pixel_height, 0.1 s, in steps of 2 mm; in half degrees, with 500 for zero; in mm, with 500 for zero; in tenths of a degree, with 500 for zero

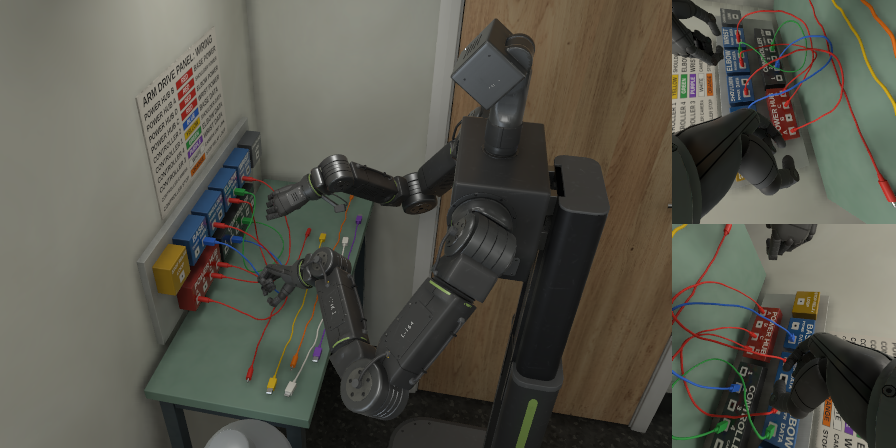R -151 894 1236, -50 68 53, -73 0 -68, 7, tips 15 26 91, 15 53 92, 6 37 62, -8 33 56, -18 33 50. L -163 965 1005, -66 68 -30, 42 1 -91, 6, tips 15 -26 90, 15 -52 92, 5 -36 62, -8 -34 55, -18 -33 50. Base. Camera 1975, 0 60 80, 100 0 0

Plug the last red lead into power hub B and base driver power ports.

R275212541500500500500t500500500i500500500m500500500r500500500l499500500 L264298505500500500501t500500500i500501500m500500500r500500500l500500500 B512520467
